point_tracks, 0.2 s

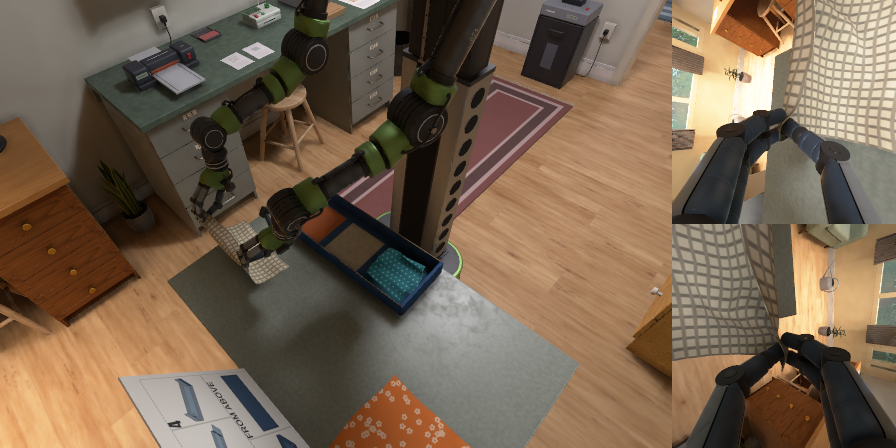R -375 -24 1136, -38 91 17, -55 -7 -83, 0, tips 0 -5 146, 12 5 147, -12 6 148. L -228 91 1028, -73 52 44, 55 7 83, 0, tips 0 5 147, 12 -6 147, -12 -5 148. Base. Camera 950, -7 -64 -77
0: (215.9, 175.0, 1.116)
1: (205.0, 215.0, 1.145)
2: (199.1, 214.3, 1.128)
3: (0.000, -0.005, 0.146)
4: (0.012, 0.005, 0.147)
5: (-0.012, 0.006, 0.148)
10: (277.4, 234.8, 0.975)
11: (248.7, 258.5, 1.036)
12: (242.9, 258.5, 1.019)
13: (0.000, 0.005, 0.147)
14: (0.012, -0.006, 0.147)
15: (-0.012, -0.005, 0.148)
base: (0.000, 0.000, 0.000)

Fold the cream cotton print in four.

0: (211.0, 177.9, 1.113)
1: (200.0, 217.8, 1.142)
2: (194.1, 217.2, 1.125)
3: (0.000, 0.005, 0.142)
4: (0.012, -0.003, 0.143)
5: (-0.012, -0.003, 0.144)
10: (271.4, 238.8, 0.972)
11: (243.2, 262.4, 1.034)
12: (237.2, 262.5, 1.017)
13: (0.000, -0.007, 0.142)
14: (0.012, 0.001, 0.144)
15: (-0.012, 0.005, 0.144)
